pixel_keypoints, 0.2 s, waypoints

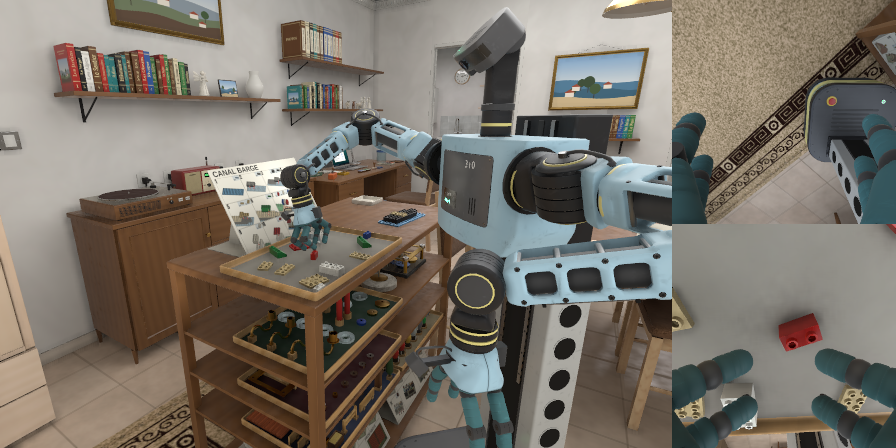R -60 73 1120, 26 95 18, 53 -29 80, 38, tips 19 -27 111, 19 27 112, -19 27 111, -19 -27 111. L 182 283 535, 2 96 27, -20 -26 94, 112, tips 19 66 131, 19 -66 131, -19 -66 131, -19 66 131. Base. Camera 421, -2 -96 -27

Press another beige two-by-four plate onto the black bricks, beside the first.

R465478492468540497480532485t500501500i500499500m500500500r500500499 L633686500 B500500500
